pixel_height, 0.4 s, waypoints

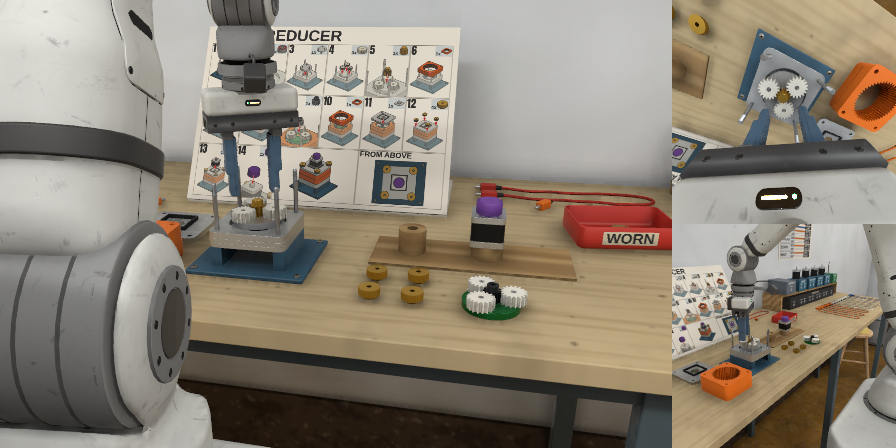R -106 239 783, 0 100 0, -95 0 -30, 40. Base. Camera 334, 0 35 94, 100 1 0

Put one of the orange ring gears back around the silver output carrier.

R252156130 B500500500
